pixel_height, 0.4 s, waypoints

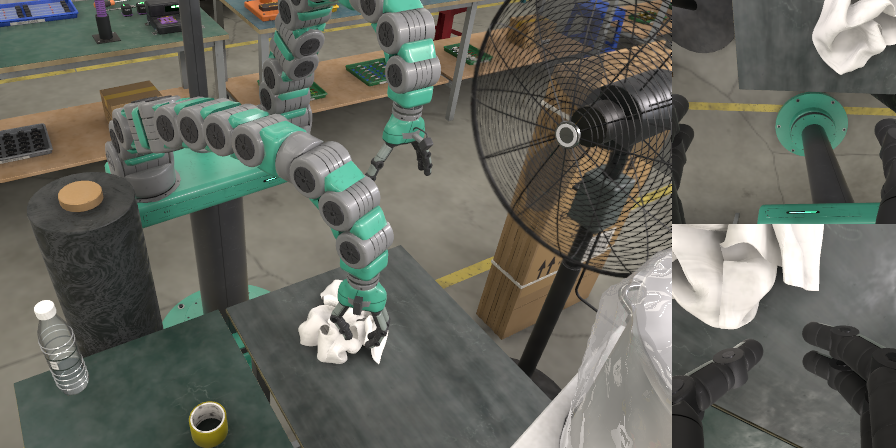R 99 889 735, 4 100 -7, 97 -6 -25, 28, tips 0 -24 145, 12 21 147, -12 21 147. L 173 689 1020, 0 100 0, -87 0 -49, 126, tips 0 75 145, 12 -74 147, -12 -74 147. Camera 989, 4 63 77, 100 -6 0

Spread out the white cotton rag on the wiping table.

R381334079507505504502t500500500i500502500m500502500 L396174300500500500500
